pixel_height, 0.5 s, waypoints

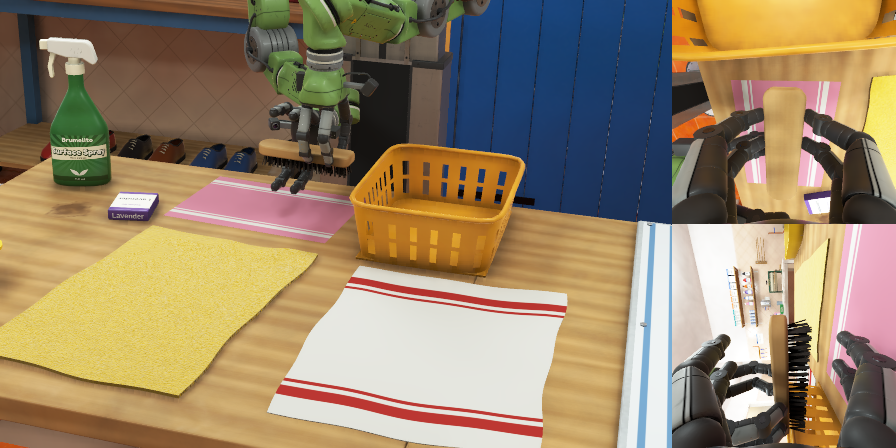R -73 576 1738, -37 5 -93, 2 100 5, 120, tips 18 -68 147, 18 67 147, -18 67 147, -18 -67 147. L -4 565 1704, 2 100 5, -37 5 -93, 38, tips 18 27 146, 18 -28 146, -18 -28 146, -18 27 146. Camera 685, 1 38 93, 100 -3 0

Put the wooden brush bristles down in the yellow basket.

R287148109500500500499t500501500i500500500m500500500r500500500 L324150121500500501485t500473489i500538483m500538483r500463483
